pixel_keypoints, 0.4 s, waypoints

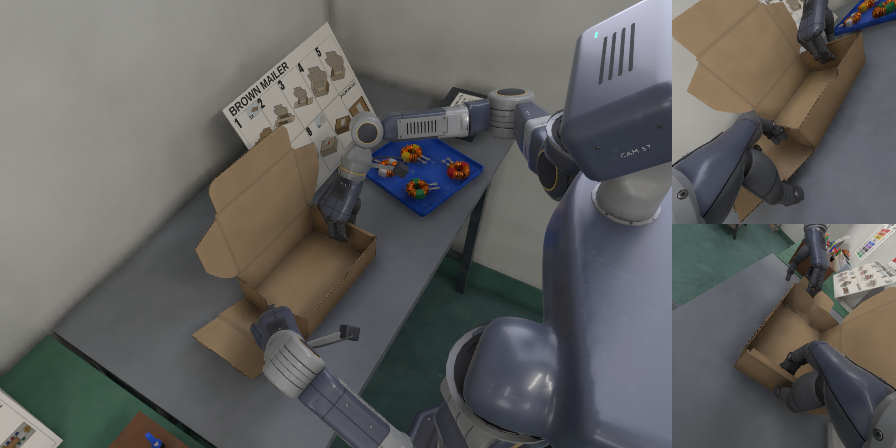R 23 18 1151, 7 62 78, -58 66 -47, 3, tips 16 38 124, 24 57 124, 9 57 123, -10 44 55, -23 41 51. L -90 222 969, 1 54 84, 39 77 -50, 74, tips 15 -3 124, 23 -91 125, 6 -92 125, -10 -40 66, -21 -39 59. Base. Camera 922, -6 -66 -75

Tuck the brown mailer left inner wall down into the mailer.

R506459503512509501508517504t506537479i497488495m495483490r500500501l500500500 L467594535485670523458614527t500501500i500499500m500500500r500500500l500500500 B500500500
